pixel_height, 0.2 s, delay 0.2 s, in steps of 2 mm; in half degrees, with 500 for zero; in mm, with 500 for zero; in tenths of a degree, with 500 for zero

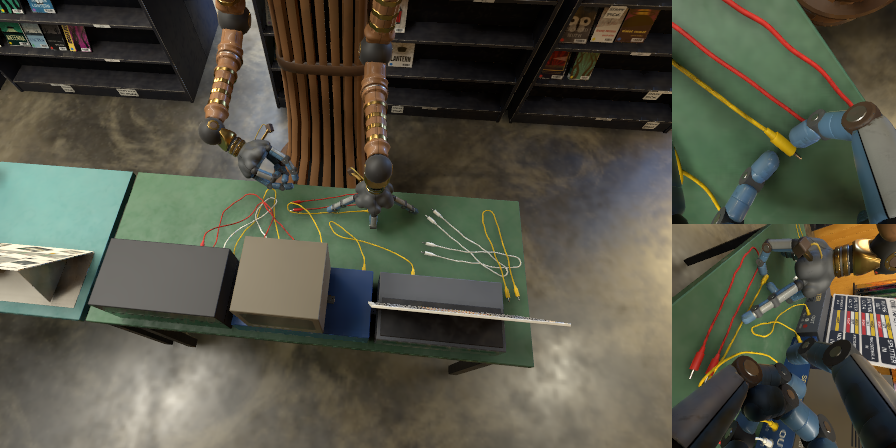R -174 1109 658, 83 40 -40, -17 -49 -86, 0, tips 0 16 154, 17 0 179, 0 -24 111, -17 0 179. L 92 1261 617, -1 100 0, 3 0 100, 23, tips 0 21 163, 146 0 157, 0 -21 163, -146 0 157. Base. Camera 2061, -2 91 41, 100 3 0

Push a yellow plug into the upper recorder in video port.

R290180476t500503496i500500500m500498502r499501500 L371212399500500500477t500489495i492500506m500515492r507500506 B500500500
